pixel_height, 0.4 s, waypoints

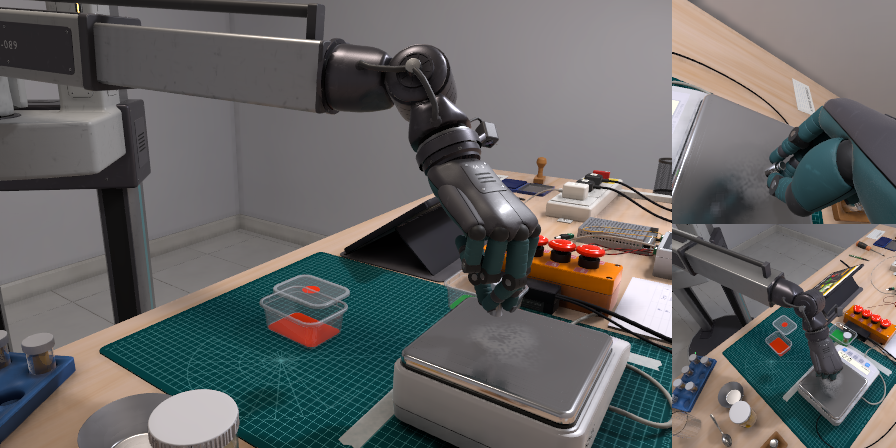R 158 225 481, -1 100 -4, 50 -3 -87, 3, tips 15 39 122, 23 61 123, 6 52 122, -8 30 67, -17 31 60. Camera 353, 0 30 95, 100 0 0

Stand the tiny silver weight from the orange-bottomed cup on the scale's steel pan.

R506322104499499498497t501505499i499495499m500500501r500500501l501500504
